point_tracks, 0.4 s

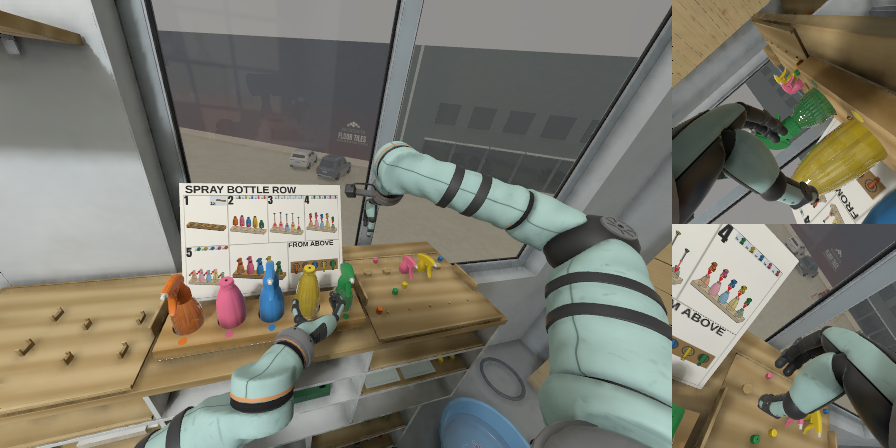R 81 8 556, -11 87 48, 5 -48 88, 34, tips 13 16 104, 18 62 105, 4 62 105. L -45 163 471, -26 -34 90, -96 3 -26, 64, tips 13 -1 104, 18 -78 105, 3 -78 105. Base. Head -31 19. Camera 490, 10 -87 -49
0: (377.1, 179.8, 0.498)
1: (368.4, 231.9, 0.532)
2: (366.7, 221.3, 0.579)
3: (0.013, 0.016, 0.104)
4: (0.018, 0.062, 0.105)
5: (0.004, 0.062, 0.105)
10: (326.6, 348.7, 0.362)
11: (293.4, 303.0, 0.460)
12: (333.0, 298.0, 0.482)
13: (0.013, -0.001, 0.104)
14: (0.018, -0.078, 0.105)
15: (0.003, -0.078, 0.105)
base: (0.000, 0.000, 0.000)
head: (-0.548, 0.337)

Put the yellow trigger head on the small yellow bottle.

0: (412.4, 177.8, 0.540)
1: (398.3, 225.3, 0.577)
2: (402.3, 217.4, 0.620)
3: (0.013, 0.017, 0.104)
4: (0.019, 0.063, 0.106)
10: (326.2, 348.5, 0.363)
11: (293.1, 302.9, 0.460)
12: (332.8, 297.9, 0.483)
15: (0.003, -0.079, 0.105)
